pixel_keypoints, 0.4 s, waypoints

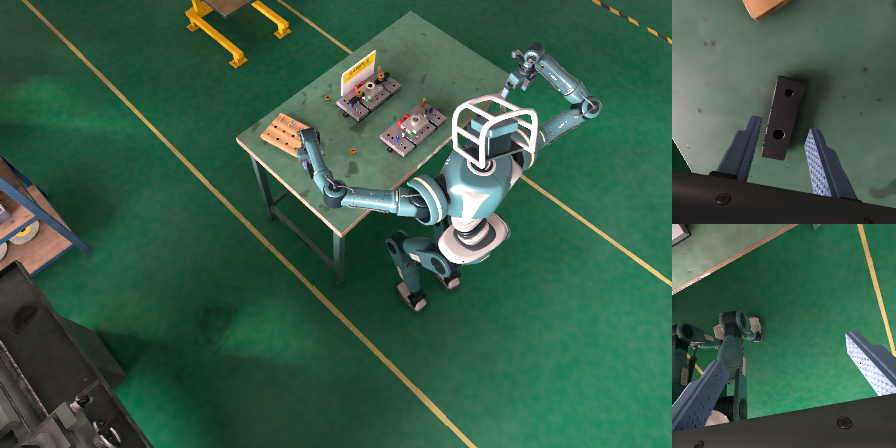R 739 -545 1834, 0 44 90, 85 -47 24, 110. L -108 -258 1943, 0 44 90, 96 -26 13, 42. Base. Camera 1668, 0 -44 -90

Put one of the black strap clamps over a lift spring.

R687271500 L473393512481414511468419511 B500500500
